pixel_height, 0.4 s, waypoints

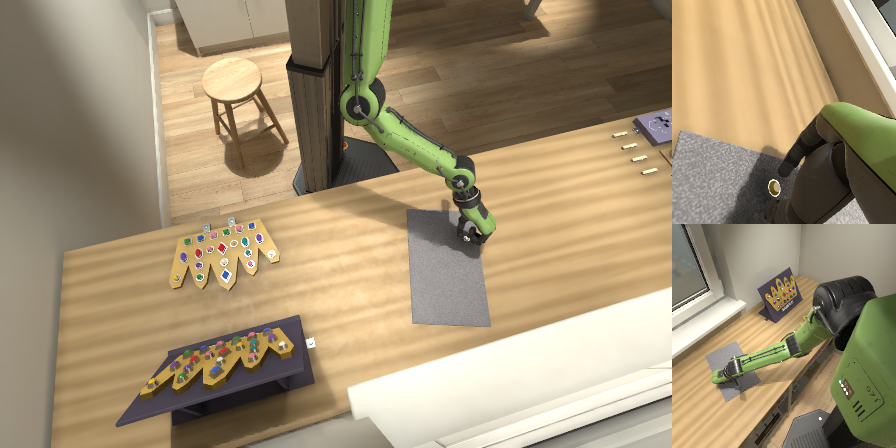R 368 857 354, -12 97 -23, 87 -1 -49, 15, tips 15 26 124, 16 67 126, 6 44 74, -10 40 66. Base. Camera 882, 0 91 42, 100 0 0

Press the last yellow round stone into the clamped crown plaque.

R466237016500499500497t500502500i499499500m500500500r500500500 B500500501
